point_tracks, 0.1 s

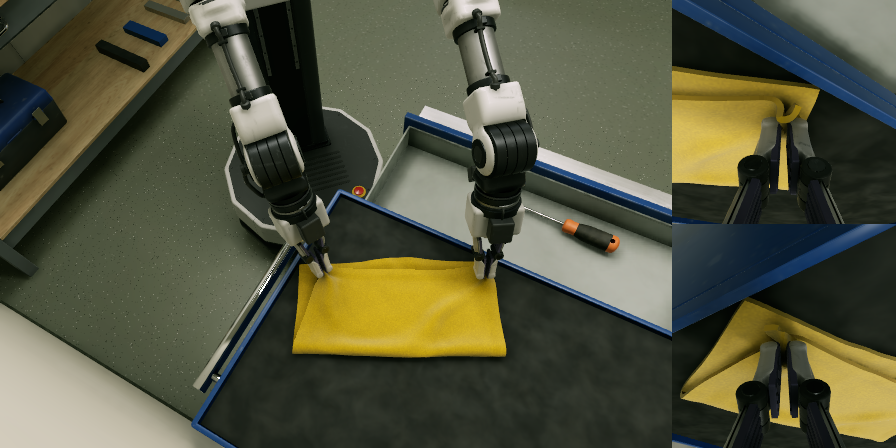R -26 66 846, 26 71 65, 82 -52 23, 4. L 237 69 828, 6 77 63, 100 -7 -2, 4. Camera 1766, -5 -48 -88
0: (295.9, 210.1, 0.768)
1: (312.7, 267.7, 0.843)
2: (325.0, 259.8, 0.849)
10: (493.6, 206.5, 0.752)
11: (491.3, 265.9, 0.828)
12: (476.3, 266.9, 0.828)

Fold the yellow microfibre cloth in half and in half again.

0: (296.5, 212.1, 0.773)
1: (314.1, 268.6, 0.849)
2: (324.3, 262.0, 0.854)
10: (492.6, 209.5, 0.758)
11: (489.3, 268.4, 0.833)
12: (476.8, 269.2, 0.833)
